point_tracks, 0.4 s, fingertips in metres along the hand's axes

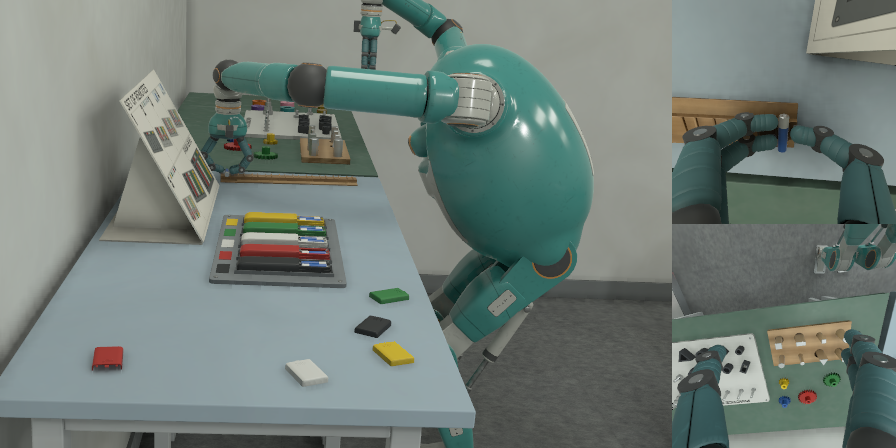R 88 -431 2495, -6 95 29, -2 29 -96, 126, tips 0 -75 146, 12 74 147, -12 74 147. L -262 -121 2137, -6 96 29, -99 -2 -13, 12, tips 0 15 130, 12 -14 131, -12 -14 130. Base. Camera 537, 6 -96 -29
0: (369.5, 24.8, 2.460)
1: (366.1, 65.4, 2.565)
2: (367.0, 72.0, 2.425)
3 thumb: (0.000, -0.075, 0.146)
4 index: (0.012, 0.074, 0.147)
5 middle: (-0.012, 0.074, 0.147)
10: (226.8, 122.8, 2.103)
11: (219.0, 172.2, 2.135)
12: (232.4, 172.5, 2.139)
13 thumb: (0.000, 0.015, 0.130)
14 index: (0.012, -0.014, 0.131)
15 middle: (-0.012, -0.014, 0.130)
base: (0.000, 0.000, 0.000)

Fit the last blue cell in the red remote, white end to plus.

0: (369.6, 24.8, 2.460)
1: (366.1, 65.4, 2.565)
2: (367.0, 72.0, 2.425)
10: (227.2, 124.0, 2.104)
11: (221.1, 173.3, 2.137)
12: (230.9, 173.6, 2.140)
13 thumb: (0.000, 0.010, 0.130)
14 index: (0.012, -0.009, 0.131)
15 middle: (-0.012, -0.009, 0.130)
